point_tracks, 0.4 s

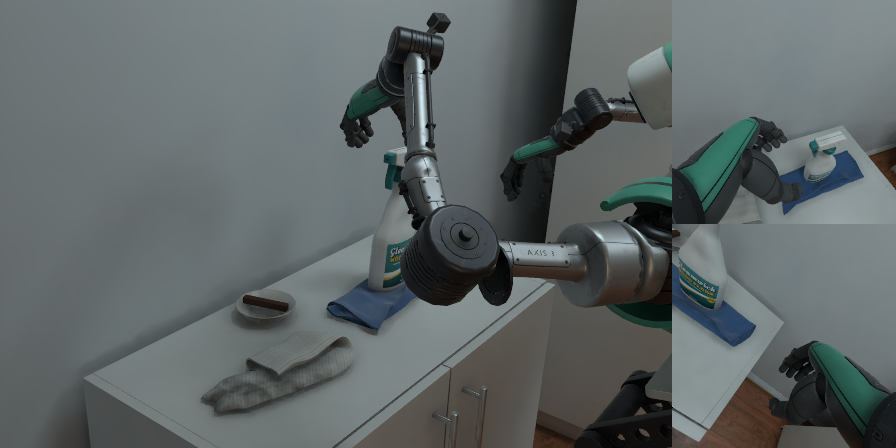R 382 -54 1602, -3 93 37, -82 -23 52, 41, tips 15 19 124, 21 75 125, 4 75 125, -12 75 121, -28 77 109. L 84 -144 1301, 26 68 68, 82 22 -53, 64, tips 15 -7 125, 21 -86 125, 4 -86 125, -12 -87 121, -27 -89 109. Camera 693, 2 -93 -38
0: (531.5, 138.5, 1.558)
1: (538.7, 199.4, 1.587)
2: (510.2, 193.0, 1.618)
3: (0.015, 0.019, 0.124)
4: (0.021, 0.075, 0.125)
5: (0.004, 0.075, 0.125)
6: (-0.012, 0.075, 0.121)
7: (-0.028, 0.077, 0.109)
10: (369.0, 75.6, 1.219)
11: (408.4, 139.2, 1.279)
12: (364.5, 131.0, 1.323)
13: (0.015, -0.007, 0.125)
14: (0.021, -0.086, 0.125)
15: (0.004, -0.086, 0.125)
16: (-0.012, -0.087, 0.121)
17: (-0.027, -0.089, 0.109)

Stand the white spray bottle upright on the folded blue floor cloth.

0: (531.5, 138.5, 1.558)
1: (538.7, 199.4, 1.587)
2: (510.2, 192.9, 1.618)
4: (0.021, 0.074, 0.125)
10: (374.1, 71.4, 1.172)
11: (409.3, 143.7, 1.224)
12: (363.6, 134.3, 1.269)
13: (0.015, -0.007, 0.124)
